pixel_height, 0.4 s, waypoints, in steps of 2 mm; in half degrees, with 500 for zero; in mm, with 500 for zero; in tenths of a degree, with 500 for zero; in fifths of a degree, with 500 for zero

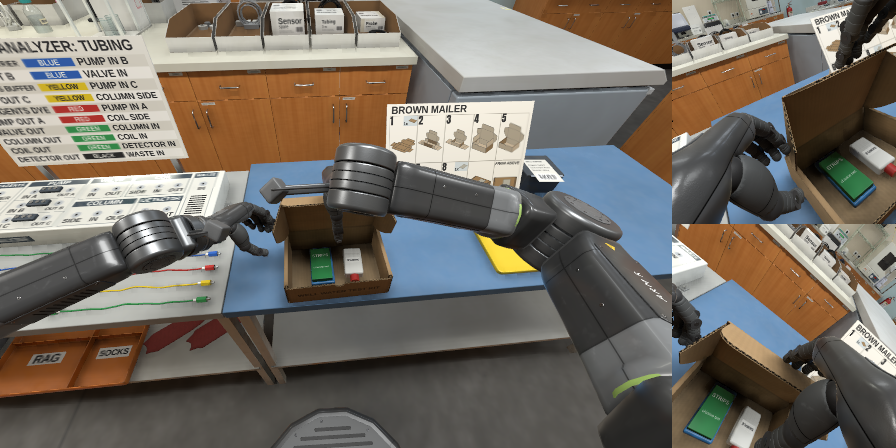R -1 370 369, -2 99 15, -11 -15 98, 94, tips 15 -8 124, 21 102 126, 4 102 126, -13 102 121, -28 101 104. L -144 444 362, 47 88 12, -14 21 -97, 41, tips 15 -19 125, 21 -75 126, 4 -75 125, -13 -76 121, -27 -77 110. Base. Head -3 46. Camera 1398, 0 74 67, 100 0 0

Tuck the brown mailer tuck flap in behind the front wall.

R334211513499500500499t500500500i500499500m500499500r500500500l500500500 L273239476500500500499t500500500i500500500r500500500l500500500 E499500
